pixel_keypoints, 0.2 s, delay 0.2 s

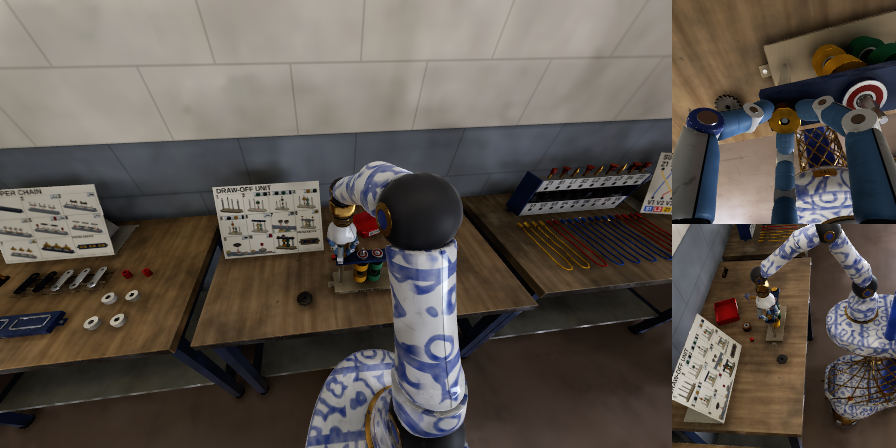R 18 100 748, -1 73 68, 80 41 -44, 22, tips 0 -18 145, 17 10 145, -16 11 145. Base. Camera 1621, 0 -73 -68

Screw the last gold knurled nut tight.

R505505498500540494507546502t500499500i500500500 B500500500
